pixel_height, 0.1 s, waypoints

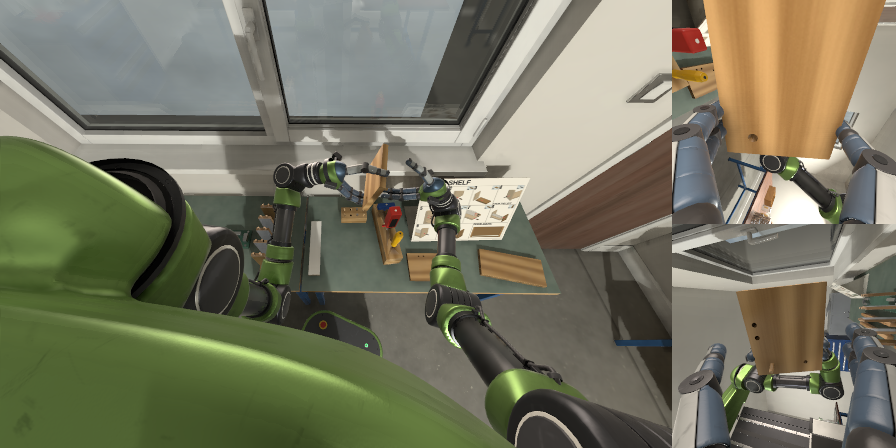R 180 518 423, -96 -26 14, -26 97 4, 126, tips 0 -75 146, 12 74 147, -12 74 147. L 102 499 383, 95 28 -14, 27 -96 -5, 113, tips 0 64 146, 12 -67 147, -12 -66 147. Base. Camera 955, 0 88 47, 100 0 0

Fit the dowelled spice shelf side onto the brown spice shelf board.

R396179437500500499500t500501500i500500500m500499500 L372185457500500500485t500454499i500541501m500541501 B502496500
